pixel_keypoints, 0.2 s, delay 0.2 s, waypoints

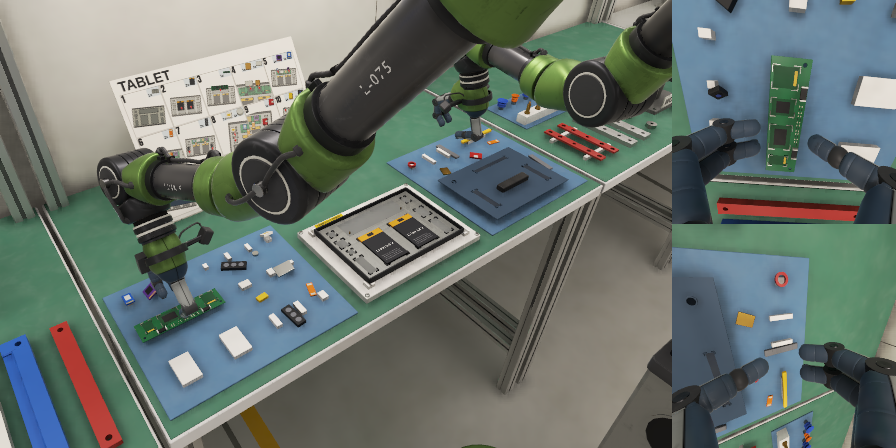R 266 -218 1257, -20 48 85, -60 -75 28, 29, tips 0 -24 129, 12 23 130, -12 23 130. L -267 136 910, -1 77 64, 60 52 -61, 45, tips 0 32 129, 12 -31 130, -12 -30 131. Base. Camera 722, 2 -77 -64

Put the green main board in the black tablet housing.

R634307500620372499605346501t500500500i500500500m500500500 L329548510350641511336609507t500498499i500501500m500502499 B500500500
